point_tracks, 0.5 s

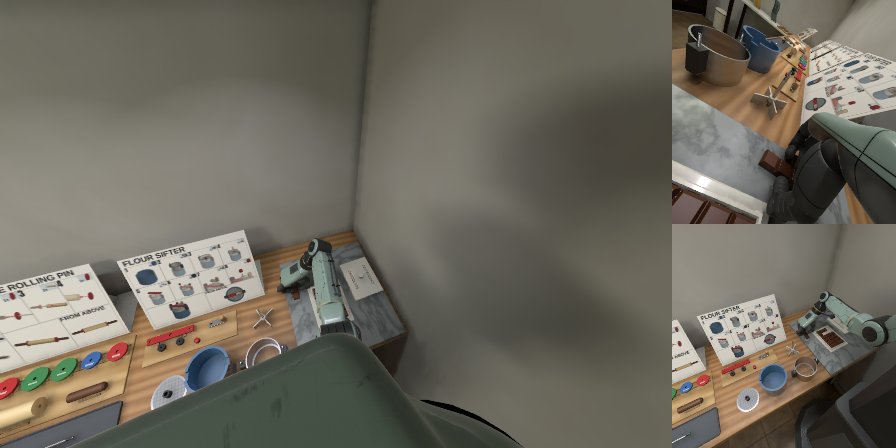R -173 283 957, 0 68 73, -97 17 -15, 18, tips 22 30 129, 23 83 131, 8 52 89, -13 48 79. Base. Head 67 47. Camera 916, 0 -68 -74
0: (290.4, 274.9, 0.869)
1: (299.1, 288.2, 0.960)
2: (290.1, 290.1, 0.954)
3: (0.022, 0.030, 0.129)
4: (0.023, 0.083, 0.131)
5: (0.008, 0.052, 0.089)
6: (-0.013, 0.048, 0.079)
base: (0.000, 0.000, 0.000)
head: (1.176, 0.828)

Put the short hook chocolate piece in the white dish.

0: (290.4, 275.2, 0.871)
1: (298.2, 288.6, 0.962)
2: (291.0, 290.1, 0.957)
3: (0.022, 0.035, 0.129)
4: (0.024, 0.077, 0.131)
5: (0.008, 0.052, 0.090)
6: (-0.013, 0.048, 0.080)
head: (1.174, 0.828)
